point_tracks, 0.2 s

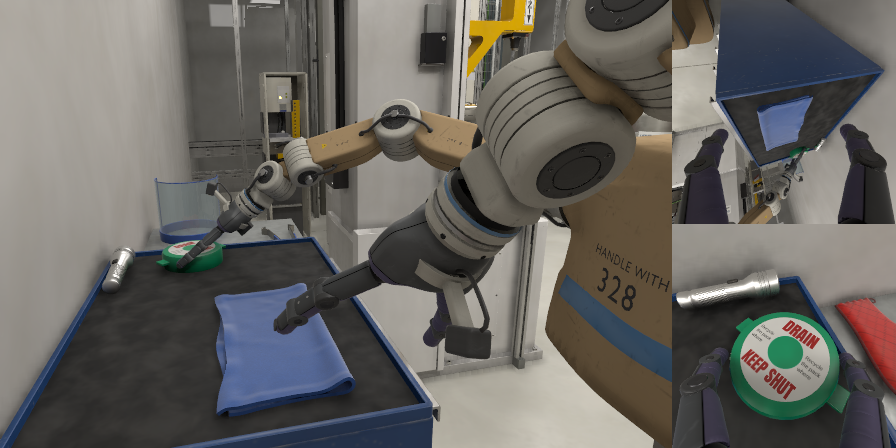R -301 57 1023, -76 61 22, 7 -27 96, 126, tips 0 -74 146, 0 73 147. L 27 94 427, -40 62 67, -91 -17 -38, 126, tips 0 74 146, 0 -74 146. Camera 355, -1 -96 -27
0: (234.6, 215.0, 0.996)
1: (182.2, 261.1, 0.953)
2: (206.1, 239.2, 1.094)
3: (0.000, -0.074, 0.146)
4: (0.000, 0.073, 0.147)
10: (437.2, 249.2, 0.346)
11: (287.8, 320.0, 0.399)
12: (432.6, 334.3, 0.454)
13: (0.000, 0.074, 0.146)
14: (0.000, -0.074, 0.146)

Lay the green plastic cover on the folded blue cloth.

0: (235.1, 215.2, 0.998)
1: (183.5, 260.5, 0.959)
2: (206.0, 239.9, 1.091)
3: (0.000, -0.067, 0.146)
4: (0.000, 0.067, 0.147)
10: (436.9, 248.8, 0.346)
11: (287.6, 319.7, 0.399)
12: (432.5, 334.0, 0.455)
13: (0.000, 0.075, 0.146)
14: (0.000, -0.074, 0.147)
